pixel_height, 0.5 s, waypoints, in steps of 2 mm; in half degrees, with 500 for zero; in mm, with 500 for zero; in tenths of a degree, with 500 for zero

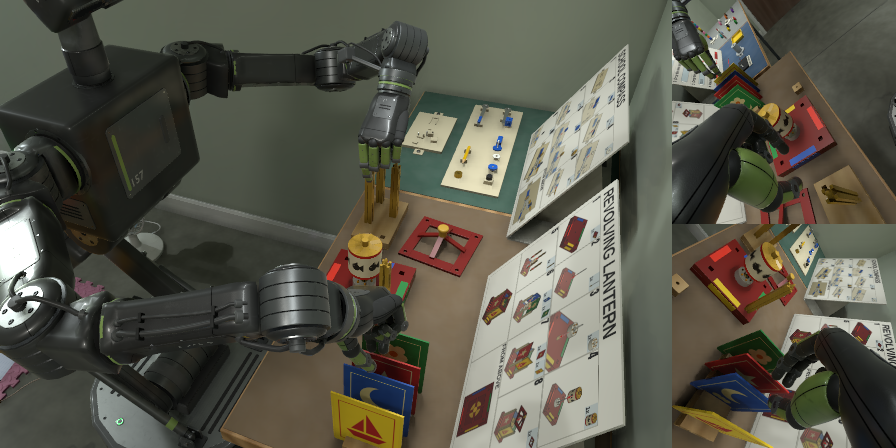R 33 589 427, 29 95 -12, 38 0 92, 14, tips 14 32 124, 23 62 125, 6 61 125, -10 40 66, -21 39 59. L 55 576 824, 0 100 0, 38 0 93, 17, tips 15 -25 124, 15 -69 126, 6 -44 74, -10 -40 66, -21 -39 60. Base. Camera 1540, -2 65 76, 100 2 0

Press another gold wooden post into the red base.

R372352476500500500501t500500500i500500500m500500500r500500500l500500500 L372162473500500500501t500500500i500500500m500500500r500500500l500500500 B500500500
